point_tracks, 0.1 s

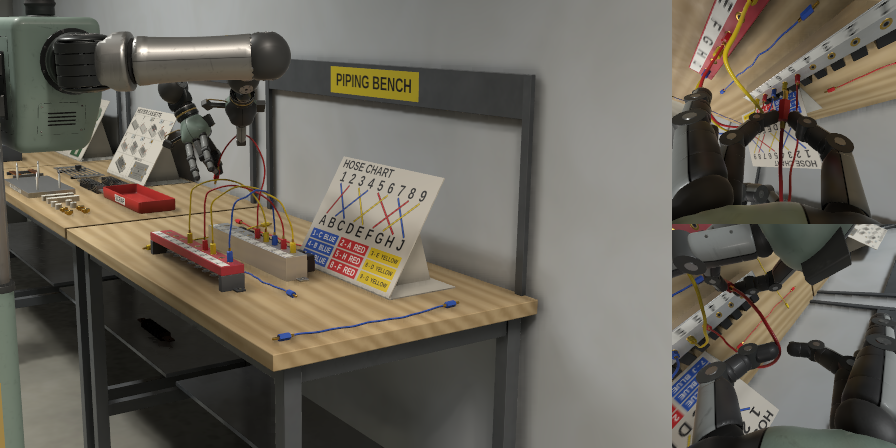R -246 -232 2389, -13 47 87, -10 -88 46, 8, tips 0 -15 129, 23 95 136, 0 11 130, -23 91 138. L -306 -141 2406, 47 88 2, 24 -15 96, 6, tips 0 12 144, 23 -85 142, 0 -12 146, -23 -87 141. Base. Camera 608, 0 -98 -21
0: (240.4, 104.4, 2.284)
1: (238.7, 136.4, 2.383)
2: (238.0, 127.2, 2.396)
3: (0.000, -0.015, 0.129)
4: (0.023, 0.095, 0.136)
5: (0.000, 0.011, 0.130)
6: (-0.023, 0.091, 0.138)
10: (193.2, 126.4, 2.403)
11: (217.3, 167.3, 2.418)
12: (213.5, 168.3, 2.393)
13: (0.000, 0.012, 0.144)
14: (0.023, -0.085, 0.142)
15: (0.000, -0.012, 0.146)
16: (-0.023, -0.087, 0.141)
base: (0.000, 0.000, 0.000)

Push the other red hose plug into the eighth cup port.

0: (240.4, 104.4, 2.284)
1: (238.9, 139.1, 2.379)
2: (237.8, 124.4, 2.399)
3: (0.000, -0.021, 0.129)
4: (0.023, 0.101, 0.131)
5: (0.000, 0.021, 0.131)
6: (-0.023, 0.102, 0.130)
10: (193.2, 126.4, 2.403)
11: (216.8, 167.4, 2.415)
12: (214.0, 168.2, 2.396)
13: (0.000, -0.012, 0.130)
14: (0.023, -0.082, 0.143)
15: (0.000, 0.025, 0.122)
16: (-0.023, -0.081, 0.144)
